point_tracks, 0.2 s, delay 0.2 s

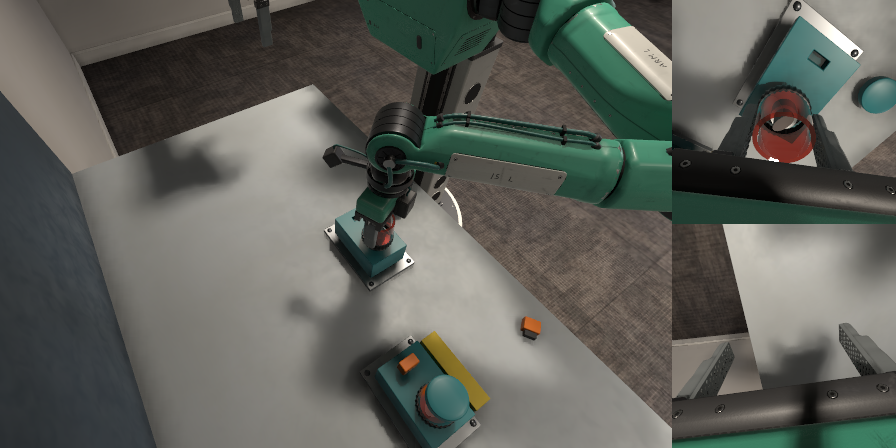R -173 -403 724, -1 57 82, 60 66 -46, 110. L 77 7 637, -1 58 82, 55 -68 49, 54. Camera 621, 1 -58 -82
0: (237.7, -44.2, 0.626)
1: (235.6, 13.5, 0.754)
2: (266.8, 39.2, 0.695)
10: (386.6, 182.3, 0.539)
11: (387.8, 213.3, 0.655)
12: (367.7, 241.7, 0.619)

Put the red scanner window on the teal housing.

0: (237.8, -44.2, 0.626)
1: (235.6, 13.5, 0.754)
2: (266.8, 39.2, 0.695)
10: (386.7, 183.9, 0.541)
11: (386.7, 216.2, 0.655)
12: (369.1, 241.0, 0.623)
